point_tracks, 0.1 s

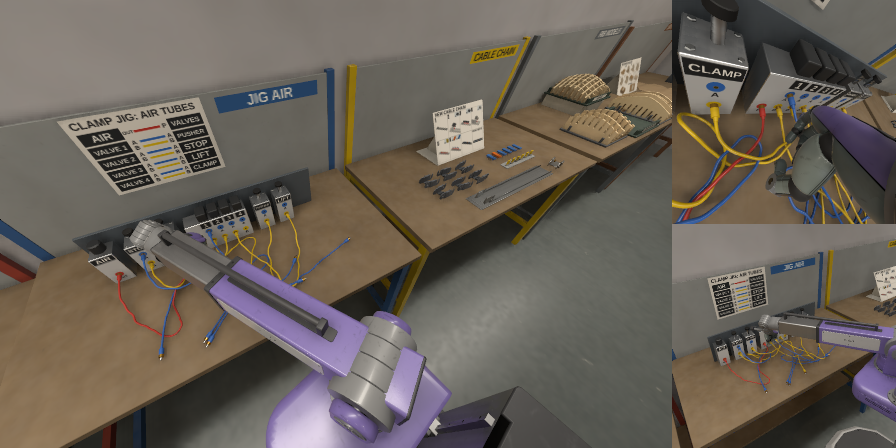R -514 116 883, -5 78 63, 25 -60 76, 11, tips 18 26 104, 17 69 105, 6 36 86, -9 31 78, -18 32 70. Base. Camera 838, 0 -68 -73
0: (182.8, 229.9, 0.807)
1: (191.2, 257.9, 0.871)
2: (197.2, 251.8, 0.895)
3: (0.018, 0.026, 0.104)
4: (0.017, 0.069, 0.105)
5: (0.006, 0.036, 0.086)
6: (-0.009, 0.031, 0.078)
7: (-0.018, 0.032, 0.070)
base: (0.000, 0.000, 0.000)

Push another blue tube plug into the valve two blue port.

0: (177.5, 237.6, 0.793)
1: (188.6, 265.4, 0.857)
2: (192.6, 258.9, 0.881)
4: (0.017, 0.070, 0.105)
7: (-0.017, 0.032, 0.070)
